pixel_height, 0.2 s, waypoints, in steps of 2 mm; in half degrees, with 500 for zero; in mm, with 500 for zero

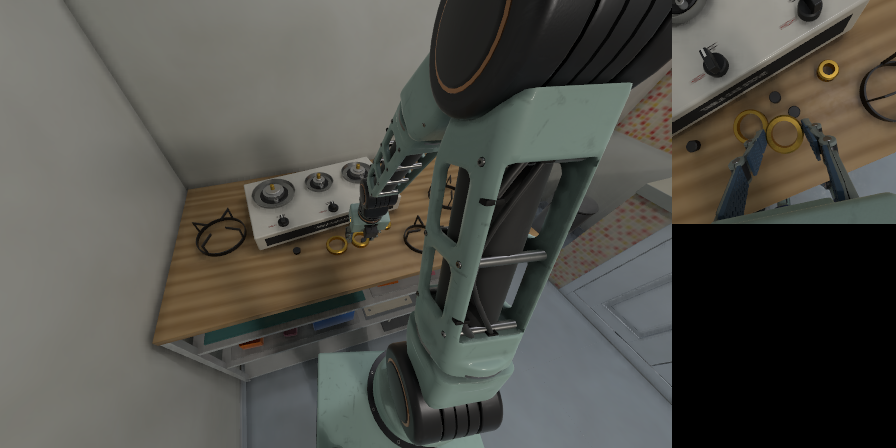R 81 577 452, -3 95 32, 99 -1 11, 61. Camera 1513, 0 75 66, 100 0 0

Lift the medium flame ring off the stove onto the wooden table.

R359249451499506500497
